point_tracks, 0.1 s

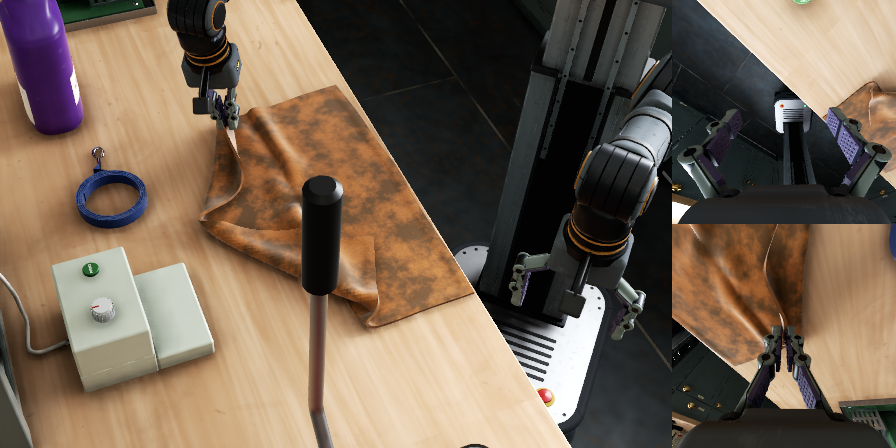R -173 -168 1485, 9 55 83, -99 -2 12, 4. L 272 108 1110, -3 66 75, -92 -31 23, 106. Camera 1103, 3 -66 -75
0: (210.8, 64.4, 1.386)
1: (233.3, 117.0, 1.484)
2: (218.5, 116.8, 1.487)
10: (589.2, 250.4, 1.020)
11: (513.8, 297.0, 1.125)
12: (618.1, 333.0, 1.096)

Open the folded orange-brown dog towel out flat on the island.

0: (167.1, 59.4, 1.403)
1: (193.6, 117.5, 1.492)
2: (182.0, 116.6, 1.497)
10: (589.5, 249.9, 1.020)
11: (514.2, 296.6, 1.125)
12: (618.5, 332.4, 1.096)
